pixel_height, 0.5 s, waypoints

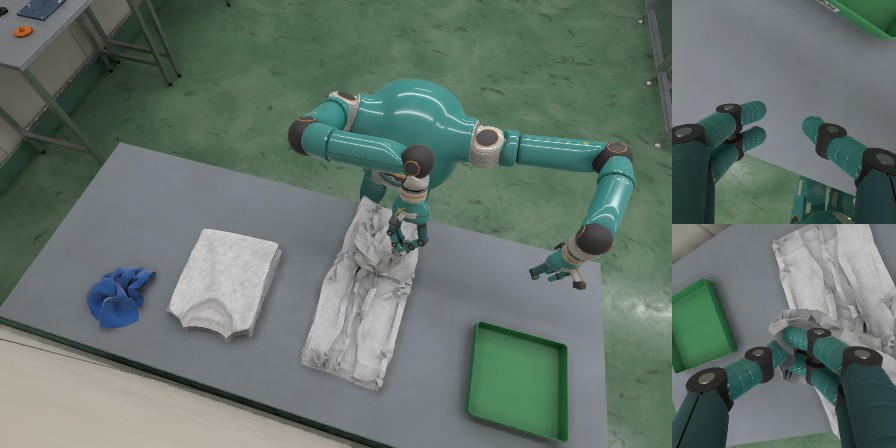R 180 844 389, 2 91 -42, -80 27 54, 0, tips 0 -5 143, 12 7 146, -12 6 146. L 604 1016 379, -1 100 0, -99 -1 -14, 28, tips 0 23 146, 12 -22 147, -12 -22 147. Base. Camera 1218, 1 88 47, 100 -1 0

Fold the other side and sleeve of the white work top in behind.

R405246374501499500500t500510496i500490496m500491496 L543275202499500499500t500500500i500500500m500501500
